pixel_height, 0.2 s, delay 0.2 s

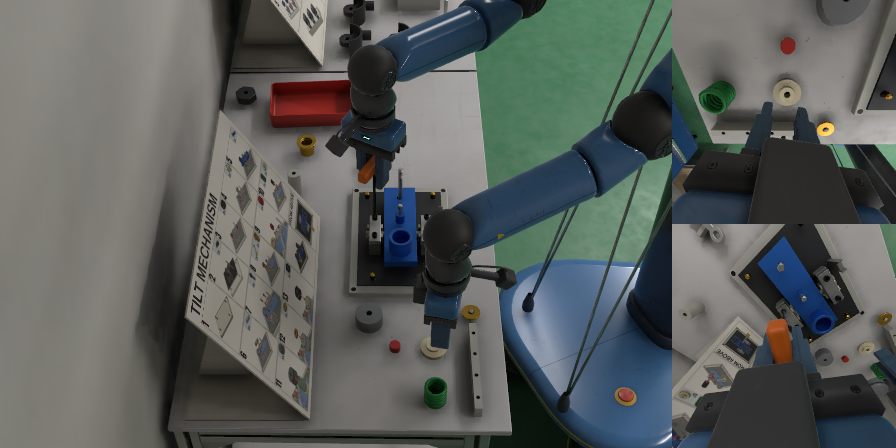R 19 1132 1144, 0 100 0, 86 0 -51, 21. L 118 1229 894, 0 100 0, 22 0 97, 30. Base. Camera 1286, -3 74 68, 100 4 0

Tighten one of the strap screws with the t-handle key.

R373172162500462501489 L441330057 B500500500
